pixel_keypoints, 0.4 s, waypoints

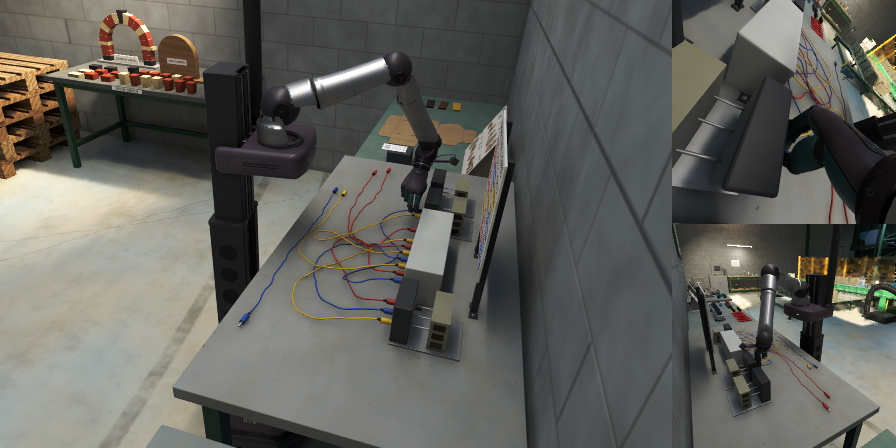R 275 -53 1701, -5 86 51, -46 43 -78, 7, tips 12 34 125, 24 56 126, 6 55 126, -10 43 56, -22 42 51. Base. Camera 855, 5 -86 -51

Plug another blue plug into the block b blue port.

R587429499583474497581477502t505524491i498488495m499489494r500499500l500500500 B500500500
